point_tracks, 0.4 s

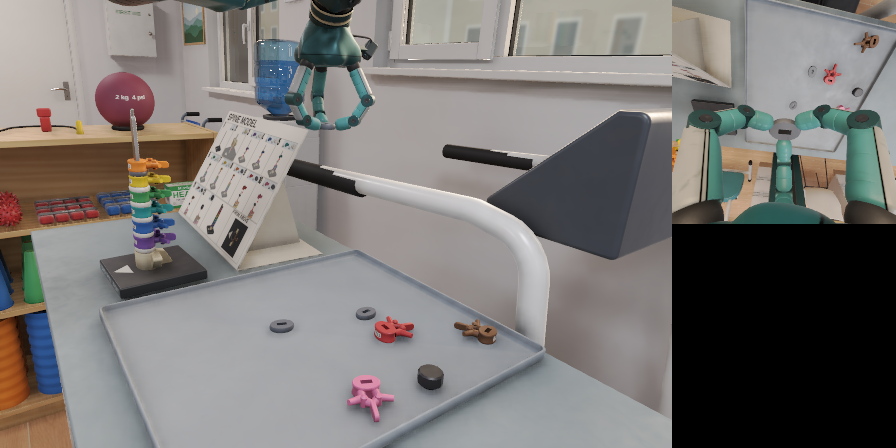R -16 -143 702, -3 95 31, 26 31 -92, 28, tips 0 -22 136, 20 11 136, -19 11 136. Base. Camera 1231, 4 -95 -31
0: (326.8, 44.8, 0.665)
1: (321.0, 127.2, 0.724)
2: (328.4, 131.0, 0.680)
3: (0.000, -0.022, 0.136)
4: (0.020, 0.011, 0.136)
5: (-0.019, 0.011, 0.136)
base: (0.000, 0.000, 0.000)

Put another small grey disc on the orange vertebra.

0: (278.1, 32.9, 0.675)
1: (276.5, 115.3, 0.732)
2: (280.4, 118.1, 0.691)
3: (0.000, -0.022, 0.135)
4: (0.019, 0.009, 0.136)
5: (-0.018, 0.009, 0.135)
